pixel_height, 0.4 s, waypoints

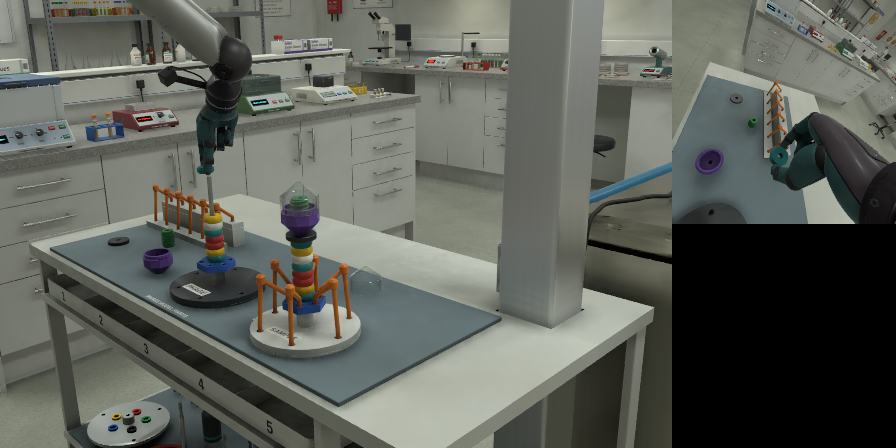R -260 280 1346, -13 99 -4, -30 0 95, 16, tips 15 25 124, 15 67 125, 6 44 67, -10 42 60, -22 40 54. Base. Camera 486, -1 29 96, 100 3 0

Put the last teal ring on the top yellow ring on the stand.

R207159247499496501485t501506499i501494499m500500501r500500500l500500500 B500500500
